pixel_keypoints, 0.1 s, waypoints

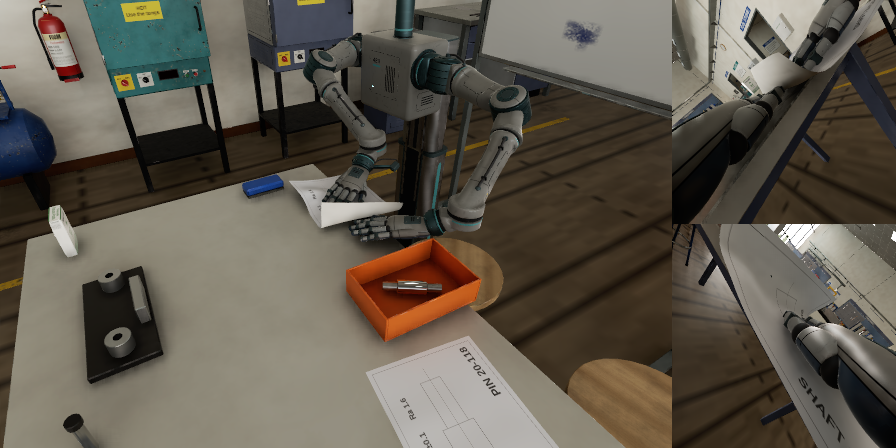R 38 -31 1158, -21 91 37, -41 26 -87, 27, tips 56 103 75, 27 140 92, 4 150 96, -17 142 93, -40 120 81. L 125 60 1024, -38 72 58, 91 41 9, 26, tips 56 -104 74, 27 -141 91, 4 -150 97, -17 -142 92, -40 -120 81. Camera 1492, -2 -81 -59

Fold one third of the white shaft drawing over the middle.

R522427501514483498510488509t499501500i500495505m501496505r500500500l500500500 L571470498555527498542518498t499500500i500500500m499500500r500500500l500501500
